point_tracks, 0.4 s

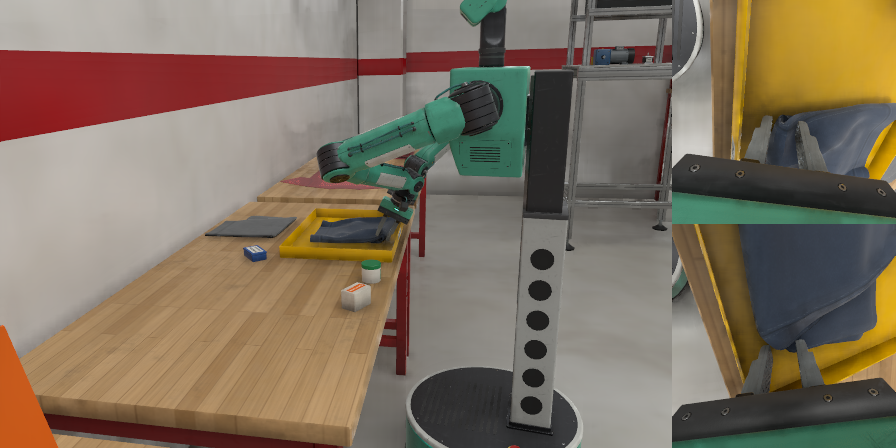R 215 -33 2200, -42 88 24, -90 -44 5, 28. L 163 36 1955, -40 86 33, -90 -44 6, 28. Base. Camera 604, -2 -96 -27
0: (404.5, 186.6, 2.171)
1: (396.2, 217.1, 2.199)
2: (385.0, 211.6, 2.201)
10: (397.7, 203.1, 1.916)
11: (376.1, 230.4, 1.956)
12: (388.8, 236.6, 1.954)
base: (0.000, 0.000, 0.000)

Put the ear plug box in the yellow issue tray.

0: (407.8, 179.9, 2.160)
1: (399.6, 210.6, 2.188)
2: (388.3, 205.1, 2.191)
10: (401.2, 195.6, 1.908)
11: (379.7, 223.4, 1.948)
12: (392.5, 229.5, 1.945)
